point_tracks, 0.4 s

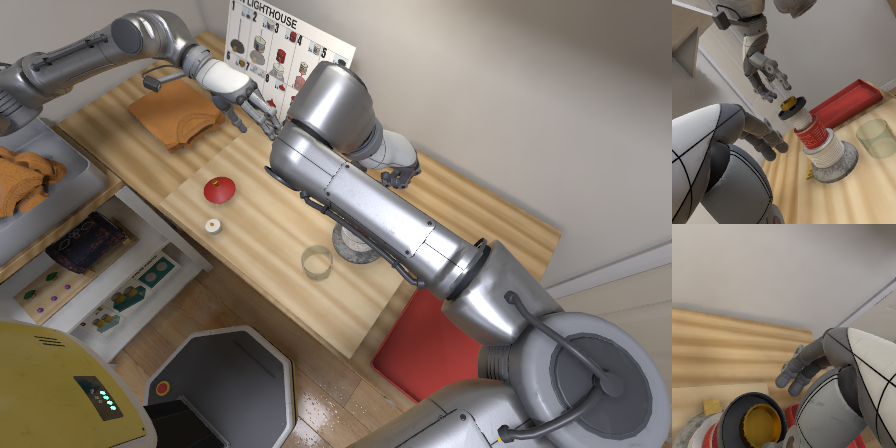R 77 -78 561, -9 45 89, 96 -19 19, 56, tips 13 14 134, 26 86 135, 7 87 135, -11 43 71. L -173 -203 661, 33 56 76, -82 -21 52, 88, tips 10 1 134, 26 -103 135, 7 -104 135, -11 -43 71. Base. Camera 1537, 3 -44 -90
0: (393.6, 134.5, 0.454)
1: (357.2, 184.1, 0.553)
2: (395.8, 177.5, 0.568)
3: (0.013, 0.014, 0.134)
4: (0.026, 0.086, 0.135)
5: (0.007, 0.087, 0.135)
6: (-0.011, 0.043, 0.071)
10: (221.2, 78.6, 0.570)
11: (238.9, 128.3, 0.689)
12: (273.1, 130.8, 0.633)
13: (0.010, 0.001, 0.134)
14: (0.026, -0.103, 0.135)
15: (0.007, -0.104, 0.135)
16: (-0.011, -0.043, 0.071)
base: (0.000, 0.000, 0.000)

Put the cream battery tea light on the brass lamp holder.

0: (461.4, 122.0, 0.479)
1: (400.7, 175.8, 0.533)
2: (424.9, 174.8, 0.582)
3: (0.012, 0.015, 0.134)
5: (0.006, 0.087, 0.135)
6: (-0.011, 0.044, 0.071)
10: (191.6, 133.9, 0.575)
11: (210.0, 168.2, 0.693)
12: (227.1, 186.6, 0.655)
13: (0.012, -0.012, 0.133)
14: (0.026, -0.087, 0.135)
15: (0.007, -0.087, 0.135)
16: (-0.011, -0.044, 0.071)
